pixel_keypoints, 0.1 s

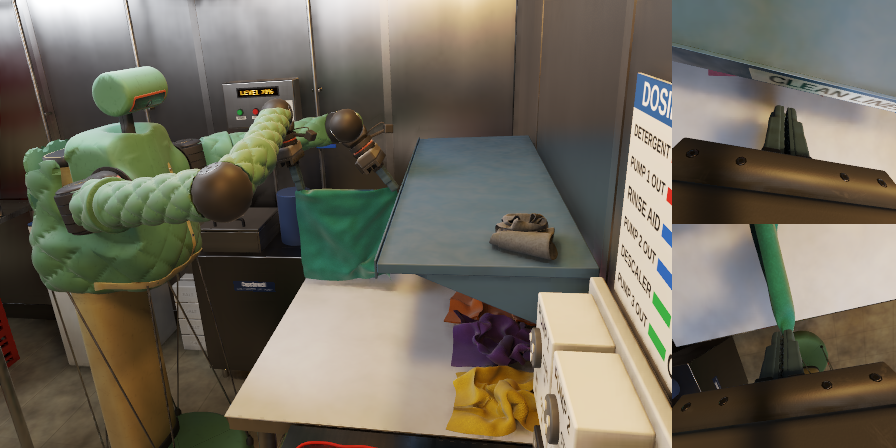R -102 -109 1560, 29 92 28, -21 34 -91, 2. L 156 -104 1498, 62 77 15, -21 35 -91, 3. Base. Camera 1646, -8 -94 -34

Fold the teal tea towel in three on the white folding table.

R450390495464449492463451497 L530397496556452493557447498 B500500500
